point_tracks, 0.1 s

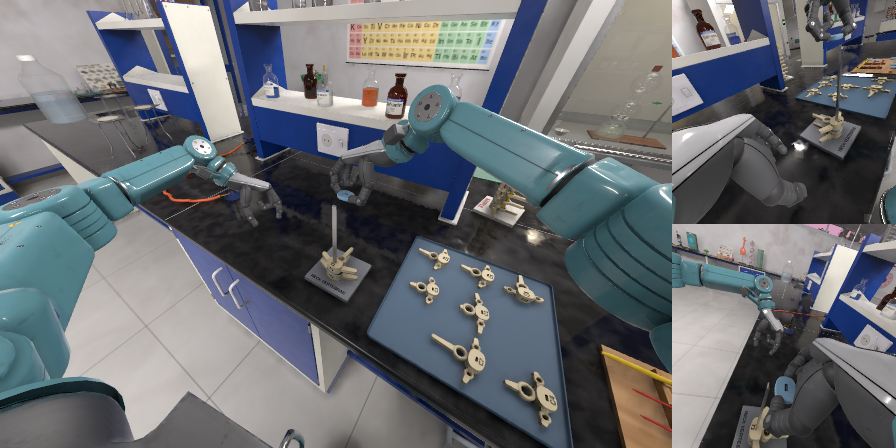R 15 -53 473, -35 86 37, -60 -51 61, 19, tips 17 23 107, 17 69 108, 6 44 63. L -191 -17 619, 24 94 25, -85 33 -40, 32, tips 15 -14 124, 15 -79 125, 7 -44 74. Base. Head 23 40. Camera 526, 0 -77 -64
0: (364.8, 141.4, 0.428)
1: (347.9, 202.2, 0.461)
2: (336.5, 194.1, 0.484)
3: (0.017, 0.023, 0.107)
4: (0.017, 0.069, 0.108)
5: (0.006, 0.044, 0.063)
10: (251.3, 173.8, 0.588)
11: (256.5, 219.9, 0.608)
12: (275.0, 213.9, 0.629)
13: (0.015, -0.014, 0.124)
14: (0.015, -0.079, 0.125)
15: (0.007, -0.044, 0.074)
base: (0.000, 0.000, 0.000)
head: (0.407, 0.693)

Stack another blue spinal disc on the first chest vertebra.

0: (364.7, 144.6, 0.431)
1: (345.4, 202.9, 0.469)
2: (338.6, 197.9, 0.484)
3: (0.018, 0.028, 0.105)
4: (0.018, 0.063, 0.106)
10: (251.3, 173.5, 0.588)
11: (256.6, 219.8, 0.608)
12: (275.2, 213.7, 0.629)
14: (0.015, -0.080, 0.125)
15: (0.007, -0.044, 0.073)
